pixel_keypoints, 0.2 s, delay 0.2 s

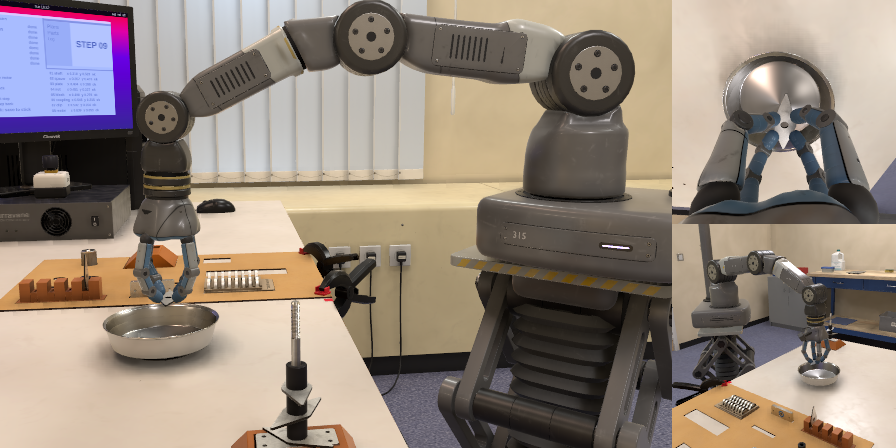R -222 89 937, -3 98 18, 83 13 -55, 19, tips 0 -15 122, 19 0 123, 0 18 122, -17 0 122. Camera 333, 0 -98 -18

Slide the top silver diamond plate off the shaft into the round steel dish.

R332469499326600495339605504t500511494i483500491m500484492r516500491
